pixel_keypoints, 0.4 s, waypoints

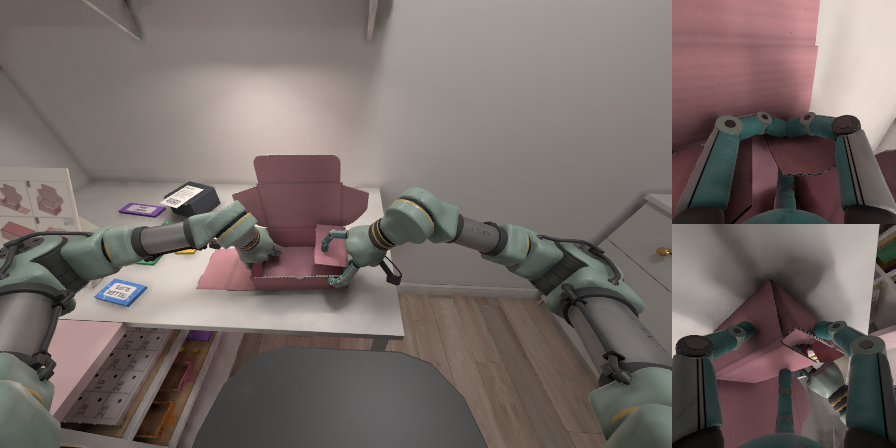R 4 95 550, -54 46 70, -81 -8 -58, 76, tips 0 -46 146, 40 23 147, -39 24 147. L -204 90 654, -1 38 93, -52 -79 31, 0, tips 0 8 130, 5 -1 131, -11 -3 133. Base. Camera 518, 0 -75 -67

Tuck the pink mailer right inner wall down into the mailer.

R525509527515555497483548526t500500500i500500500m500497500 L415527503427539504432552500t500487489i481509481m524512478 B500500500
